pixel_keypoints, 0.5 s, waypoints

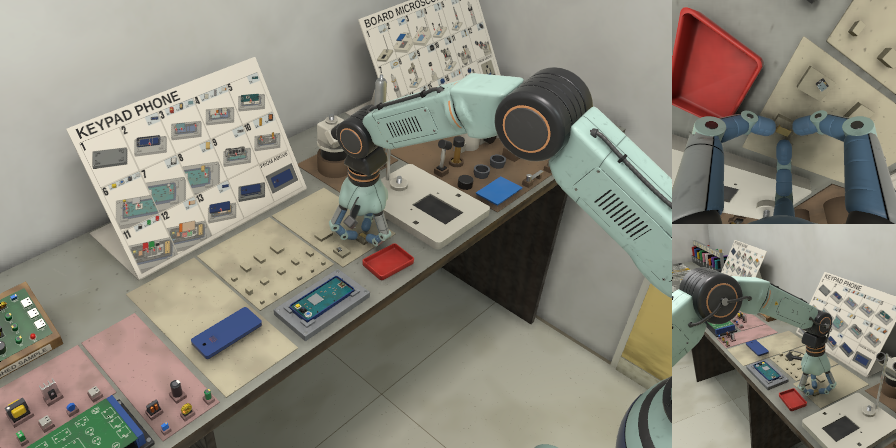R 54 24 1339, 2 74 67, -68 -48 55, 22, tips 0 -19 132, 17 10 133, -16 9 133. Camera 866, 0 -78 -63

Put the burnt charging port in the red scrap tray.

R526441495534520494518502496i500500501m500500500
